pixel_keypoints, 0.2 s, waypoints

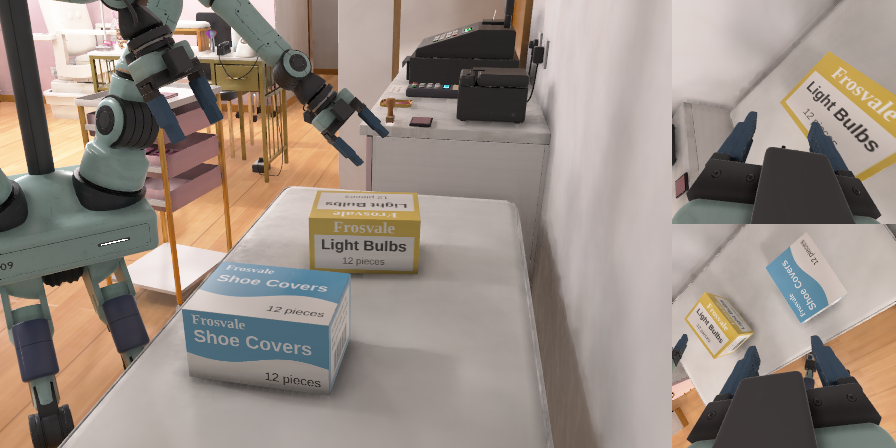R -224 -158 988, 42 87 27, -57 48 -67, 74. L 71 -164 1308, 72 67 17, -64 74 -21, 74. Camera 583, -1 -92 -39

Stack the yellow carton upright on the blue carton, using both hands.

R343275527404351525372388522 L489316514513399507539358521
